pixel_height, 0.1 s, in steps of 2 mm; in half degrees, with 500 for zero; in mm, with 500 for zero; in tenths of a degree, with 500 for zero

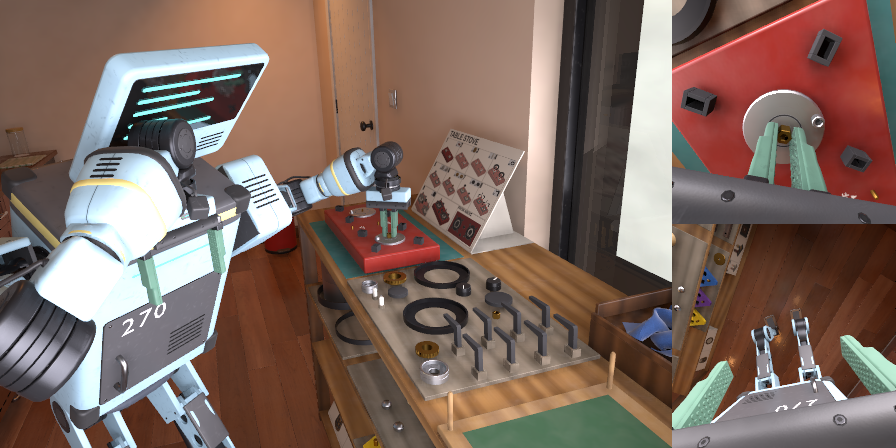R -251 329 724, 0 100 0, -60 0 -80, 110. L 106 507 1334, -1 100 0, -94 -1 35, 14. Base. Camera 1479, -3 33 94, 100 8 0

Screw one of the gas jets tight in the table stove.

L389231486500499500495 B500500500
